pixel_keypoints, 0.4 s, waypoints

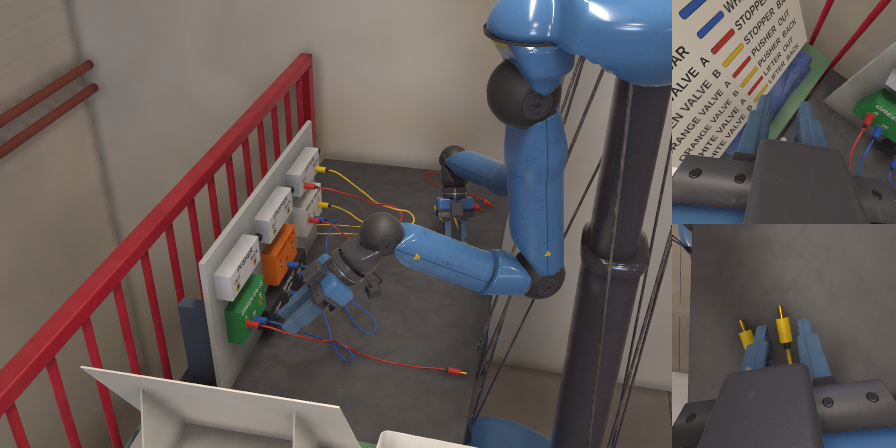R 316 52 2033, 3 99 12, -100 3 0, 28. L -80 167 1345, -70 67 24, -21 -51 83, 28. Base. Camera 1157, -3 -85 -53

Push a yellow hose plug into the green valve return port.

R617469504621534504613535504 L501574500451628500456653500 B501500500
